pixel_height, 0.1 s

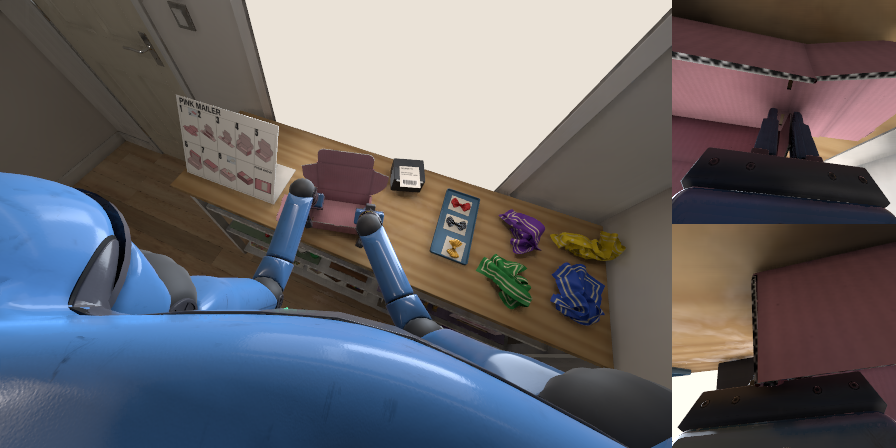R 123 798 475, 12 74 66, -98 0 17, 13. L -83 804 508, 7 93 36, -98 0 19, 20. Camera 824, 0 88 47, 100 0 0

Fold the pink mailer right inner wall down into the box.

R368212020503501499495 L313204023498500500504
